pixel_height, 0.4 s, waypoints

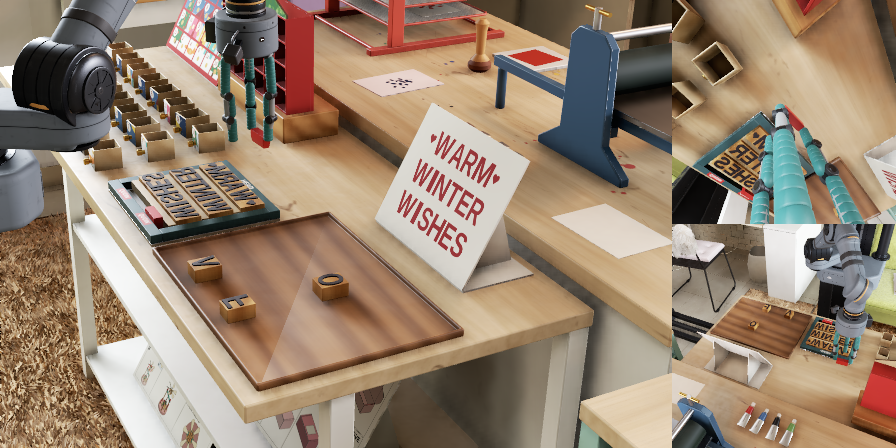R -134 685 1748, 2 100 1, 85 -2 53, 51. Base. Camera 766, 1 44 90, 100 -1 0

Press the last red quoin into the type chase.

R182143080499506501491 B500500500
